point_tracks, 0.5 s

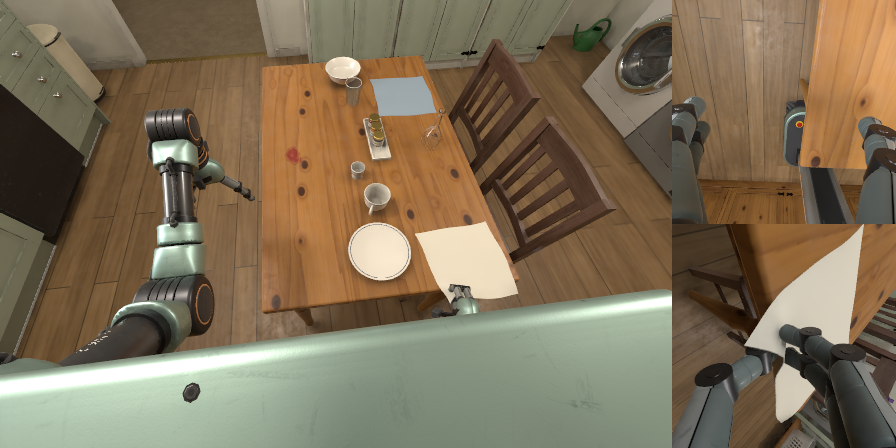R 333 191 779, 17 -29 94, 3 -95 -30, 0, tips 0 -9 147, 12 4 148, -12 5 148. L -296 -63 720, 0 47 88, 99 -11 6, 126, tips 0 75 145, 12 -74 147, -12 -74 147. Camera 1555, 0 -47 -88
0: (466.8, 318.1, 0.665)
1: (454.5, 295.1, 0.782)
2: (455.6, 288.7, 0.776)
3: (0.000, -0.009, 0.147)
4: (0.012, 0.004, 0.148)
5: (-0.012, 0.005, 0.148)
10: (199.8, 168.3, 0.615)
11: (248.4, 195.5, 0.725)
12: (190.5, 201.3, 0.716)
13: (0.000, 0.075, 0.145)
14: (0.012, -0.074, 0.147)
15: (-0.012, -0.074, 0.147)

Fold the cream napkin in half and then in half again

0: (466.6, 296.3, 0.654)
1: (456.3, 290.9, 0.770)
2: (456.2, 283.5, 0.771)
3: (0.000, 0.003, 0.141)
4: (0.012, -0.005, 0.143)
5: (-0.012, -0.007, 0.143)
